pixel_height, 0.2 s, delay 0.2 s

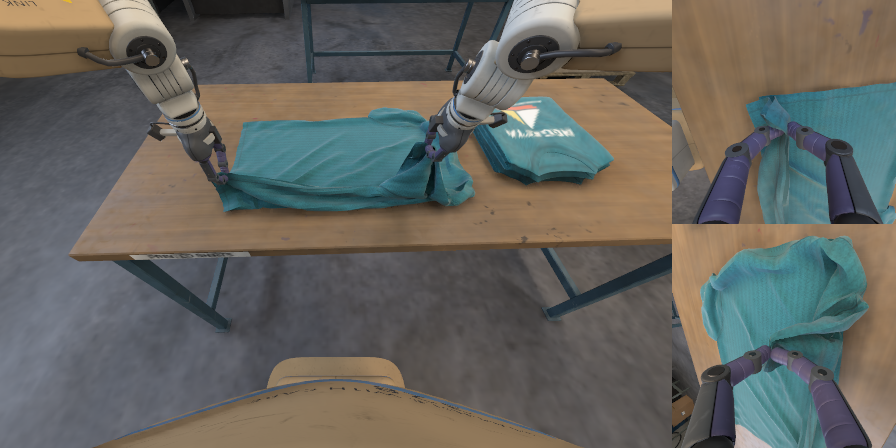R 210 362 462, -1 88 47, 2 47 -88, 0, tips 0 -22 145, 0 -8 142. L -256 399 426, 0 99 16, -3 -16 99, 0, tips 0 10 145, 0 -6 147. Base. Head 0 54. Camera 480, 0 81 58, 100 0 0

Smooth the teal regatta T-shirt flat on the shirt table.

R420147090516500500500t500523490i500476482 L229173062508500500500t500476486i500536476 B500500500 E500500
